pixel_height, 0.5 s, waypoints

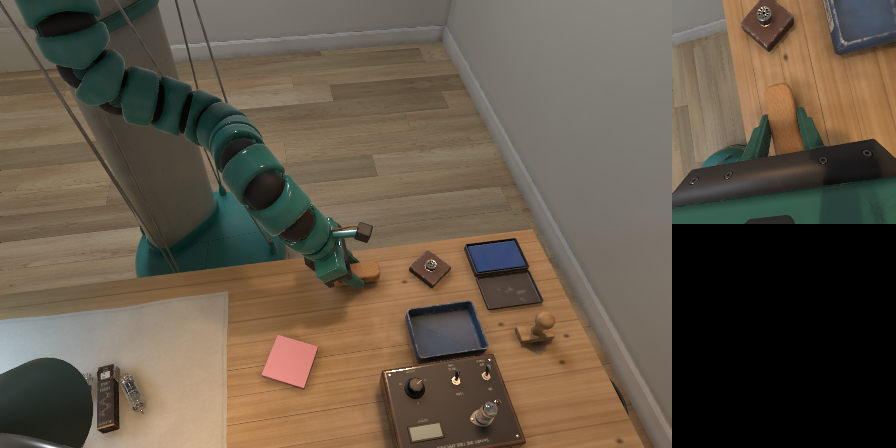R 46 768 470, 49 87 8, 16 0 -99, 35. Camera 796, 1 79 61, 100 -1 0

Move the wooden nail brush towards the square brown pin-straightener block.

R354272027500500500523
